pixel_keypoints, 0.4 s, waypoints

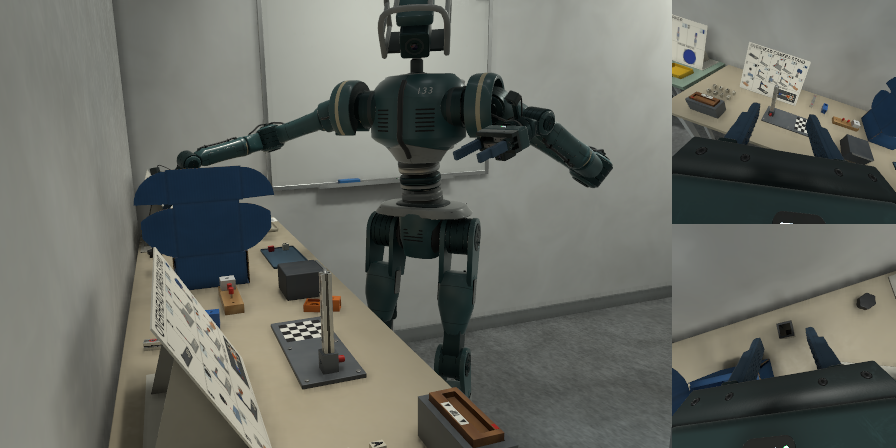R -565 -14 1768, -46 89 8, -22 -20 96, 60. L 290 -148 1182, -83 42 -37, -47 -17 86, 65. Base. Camera 526, -3 -98 -22

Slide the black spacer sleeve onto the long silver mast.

R338455492321508491322500491 L672366500 B500500500
